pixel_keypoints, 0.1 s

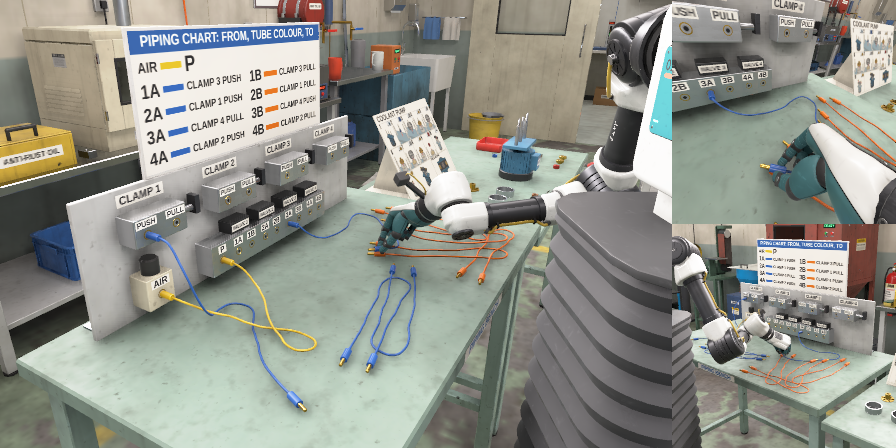R 107 51 1195, -50 83 26, -15 -38 91, 0, tips 16 36 124, 16 58 125, 7 44 71, -10 40 63, -21 39 57. Base. Camera 528, 1 -92 -38

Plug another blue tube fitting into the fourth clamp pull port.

R573466500546533503544529497t501511496i501490497m500500498r500500498l500501498 B500500500
